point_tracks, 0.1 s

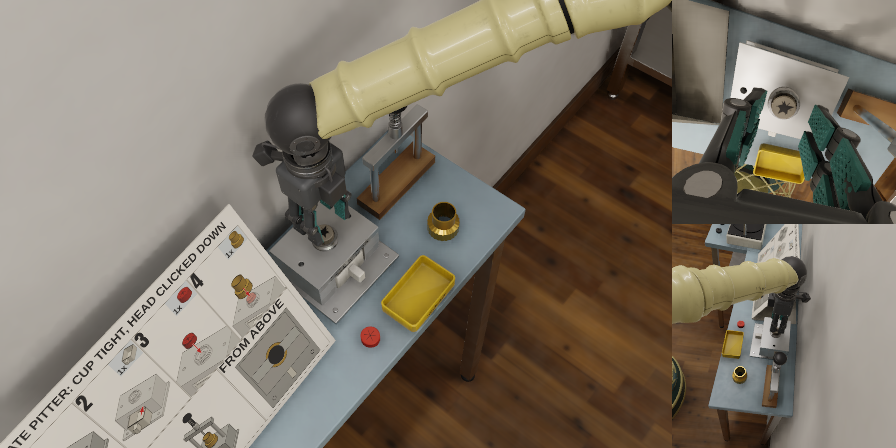R -23 -11 1142, 9 50 86, 66 -67 32, 46. Camera 1118, -9 -50 -86
0: (310.2, 169.7, 1.039)
1: (304.6, 230.3, 1.132)
2: (334.4, 200.5, 1.153)

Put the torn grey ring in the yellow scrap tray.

0: (310.6, 171.5, 1.043)
1: (306.3, 230.4, 1.137)
2: (333.3, 203.3, 1.156)
